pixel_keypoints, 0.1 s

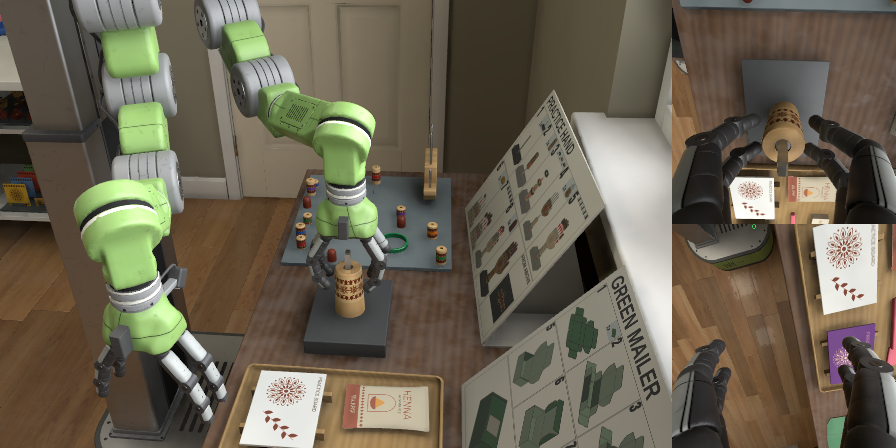R -220 209 885, 4 84 54, 94 14 -30, 126, tips 18 -74 147, 18 74 147, -18 74 147, -18 -74 147. L 21 85 1131, 4 84 54, 99 4 -13, 53, tips 18 35 146, 18 -34 146, -18 -34 146, -18 31 146. Base. Camera 771, -5 -85 -53

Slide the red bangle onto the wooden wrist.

R307637500i500500500m500500500 L510482500533579501491575500t500500500i500501500m500501501r500501501 B500500500
